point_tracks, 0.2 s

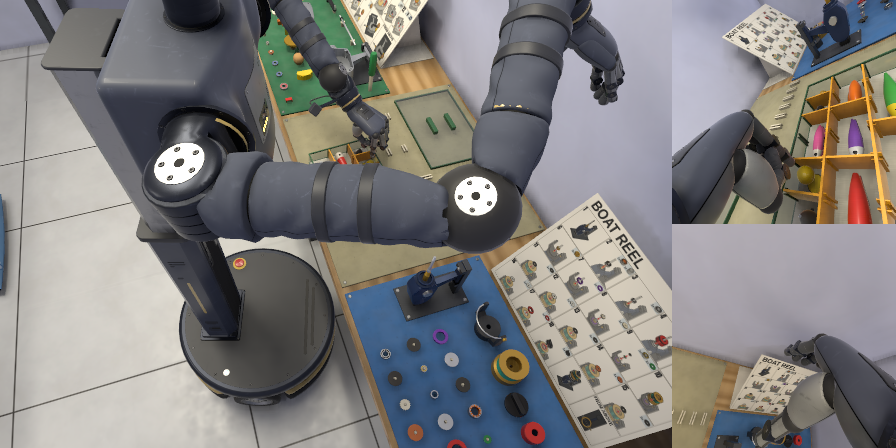R 349 -214 710, -3 53 85, 100 1 2, 96, tips 15 -12 123, 21 106 124, 4 106 125, -13 107 122, -28 104 102. L 98 -189 1224, 19 66 73, -75 -38 54, 0, tips 21 -44 80, 18 -48 125, 6 -43 75, -10 -40 67, -22 -39 60. Base. Camera 1764, 3 -53 -85
0: (600.1, 14.6, 0.608)
1: (523.0, 84.6, 0.709)
2: (596.9, 86.0, 0.711)
3: (0.015, -0.012, 0.123)
4: (0.021, 0.106, 0.124)
5: (0.004, 0.106, 0.125)
6: (-0.013, 0.107, 0.122)
7: (-0.028, 0.104, 0.102)
10: (365.6, 115.0, 1.137)
11: (368.8, 151.3, 1.229)
12: (374.7, 153.5, 1.218)
13: (0.021, -0.044, 0.080)
14: (0.018, -0.048, 0.125)
15: (0.006, -0.043, 0.075)
16: (-0.010, -0.040, 0.067)
17: (-0.022, -0.039, 0.060)
base: (0.000, 0.000, 0.000)

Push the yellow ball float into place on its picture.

0: (600.1, 14.7, 0.608)
1: (523.0, 84.7, 0.709)
2: (596.9, 86.1, 0.711)
10: (365.5, 116.2, 1.139)
11: (368.8, 152.1, 1.232)
12: (374.7, 154.3, 1.221)
14: (0.017, -0.047, 0.124)
15: (0.006, -0.043, 0.074)
